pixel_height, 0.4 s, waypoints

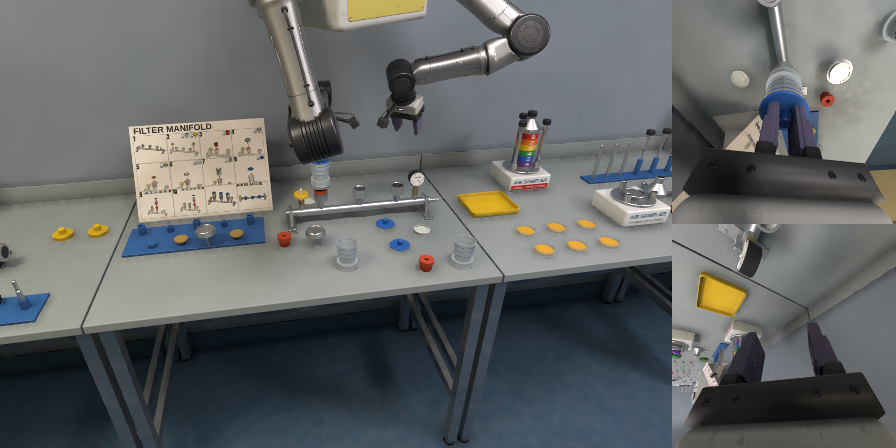R 209 453 1293, 23 91 35, -83 0 55, 53. L -54 506 1212, 0 100 0, -18 0 -98, 15. Base. Camera 732, -1 52 85, 100 1 0

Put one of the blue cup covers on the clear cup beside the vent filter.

L318154226500500500519 B500500500
